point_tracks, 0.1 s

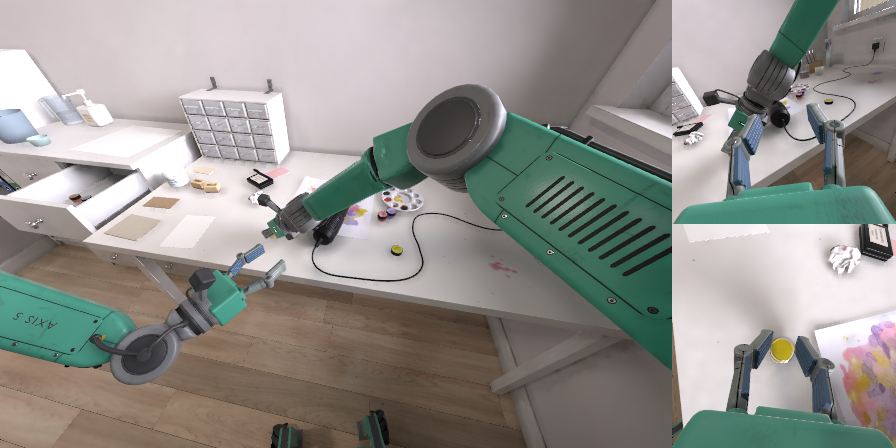R -198 17 685, -57 20 79, 62 -53 58, 29. L -135 70 452, 62 -53 58, 78 42 -46, 56. Base. Camera 569, 0 -74 -67
0: (286.2, 220.6, 0.590)
1: (263.9, 233.2, 0.671)
2: (276.7, 224.4, 0.700)
10: (212.3, 300.9, 0.382)
11: (280.8, 267.1, 0.434)
12: (256.5, 248.7, 0.469)
base: (0.000, 0.000, 0.000)

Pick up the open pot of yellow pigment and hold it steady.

0: (287.4, 212.7, 0.562)
1: (264.8, 226.4, 0.645)
2: (276.7, 218.5, 0.670)
10: (212.1, 301.1, 0.382)
11: (280.7, 267.1, 0.434)
12: (256.4, 248.8, 0.469)
